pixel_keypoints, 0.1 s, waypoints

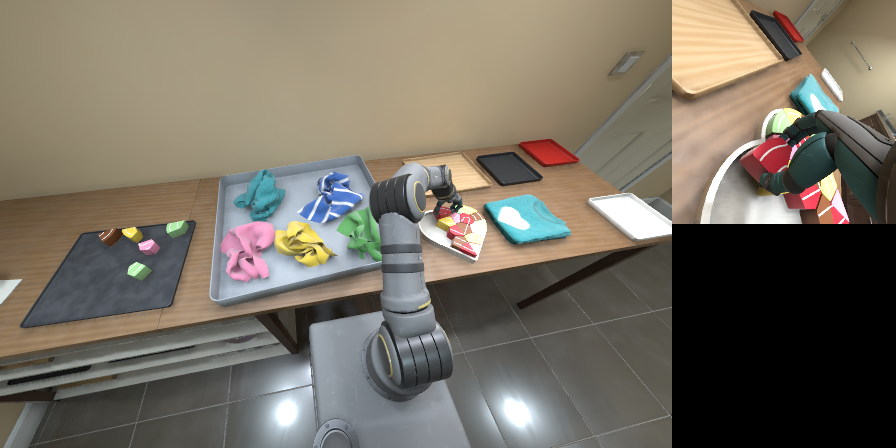R 399 -47 825, 1 63 78, 98 -18 13, 44, tips 13 11 104, 18 68 105, 4 68 105. Base. Head -10 52. Camera 678, 0 -62 -79

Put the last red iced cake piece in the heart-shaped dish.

R620442501601482502613478499t500506499i500497500m500498500 B500499500
